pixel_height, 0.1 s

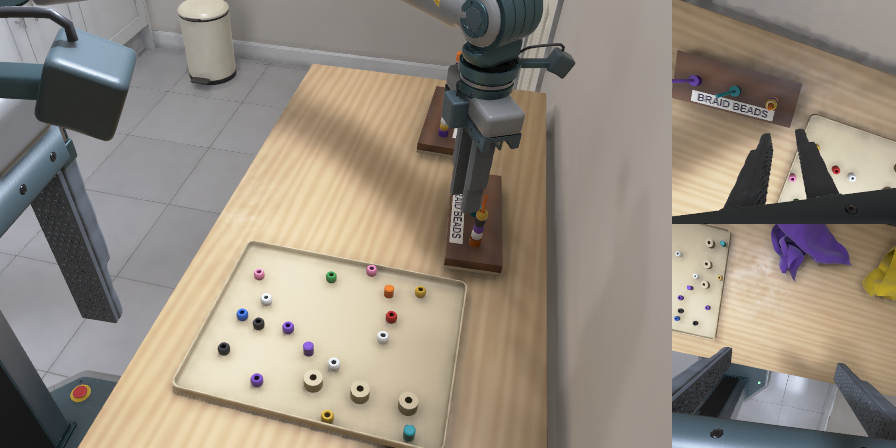R -162 287 171, 0 100 0, -18 0 -98, 128. L 179 518 625, 1 100 0, 21 0 -98, 29. Base. Camera 655, 0 68 74, 100 0 0

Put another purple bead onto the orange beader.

R036399369 L425219118500500501500 B500500500
